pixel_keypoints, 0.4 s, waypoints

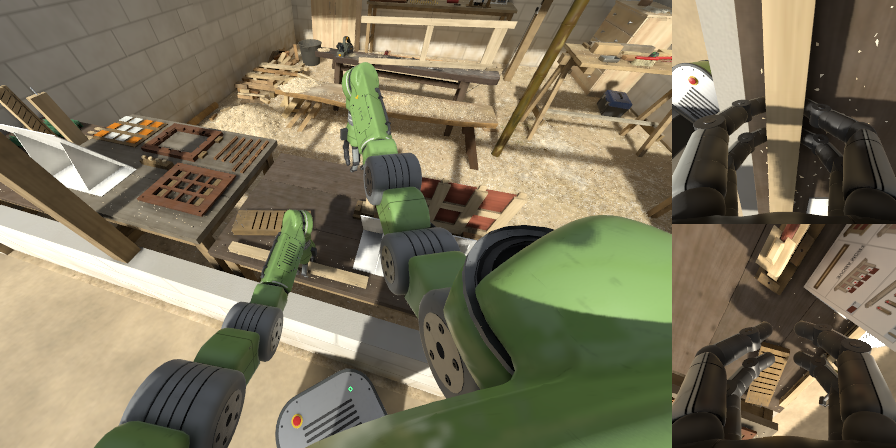R 66 -203 805, 1 63 78, 32 74 -60, 21, tips 18 -19 146, 18 18 146, -18 18 147, -18 -18 147. L -112 156 880, 0 62 78, 28 -75 60, 26, tips 18 21 146, 18 -21 146, -18 -22 146, -18 21 145. Base. Head -26 52. Camera 1549, 0 -62 -78

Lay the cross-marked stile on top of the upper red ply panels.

R506373496508412509505433478t500483500i500518500m500518500r500482500 L465523435466546438462556446t500469484i500545473m500544474r500458475 B500500500
